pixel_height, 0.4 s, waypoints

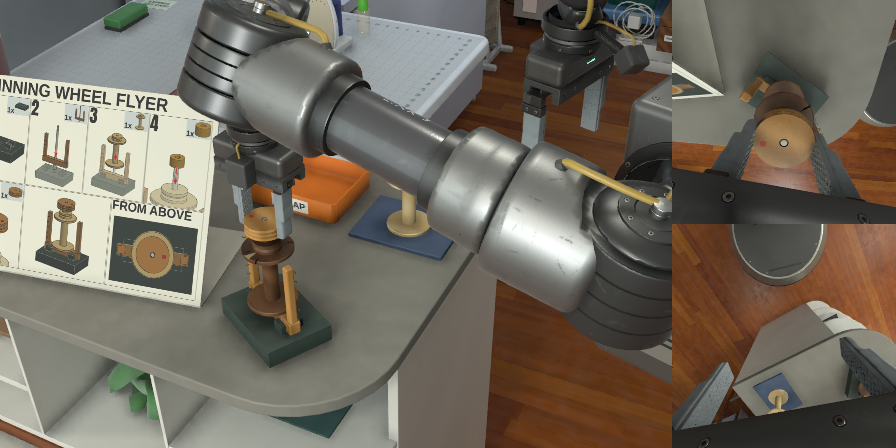R 239 570 955, 0 100 0, -70 0 -72, 110. L -124 712 1015, 0 100 0, 81 0 -58, 53. Camera 898, -3 58 81, 100 4 0

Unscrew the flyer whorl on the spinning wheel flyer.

R562138329 L264219187500404500490
